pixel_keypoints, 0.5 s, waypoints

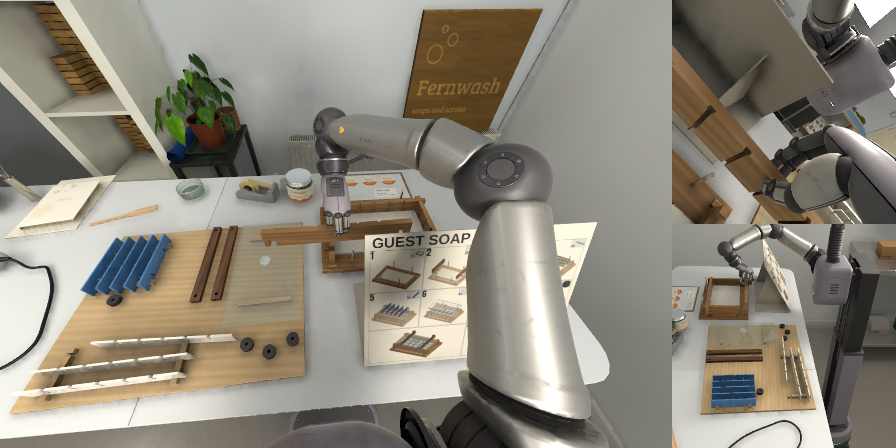R 10 5 496, 0 66 75, 7 75 -66, 9, tips 13 29 104, 20 50 105, 5 50 105, -9 36 47. Base. Head -6 49. Camera 564, 0 -66 -75

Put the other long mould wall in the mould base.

R506436506504495499505506510t503520492i498489496m499491495r500500500 B568432500
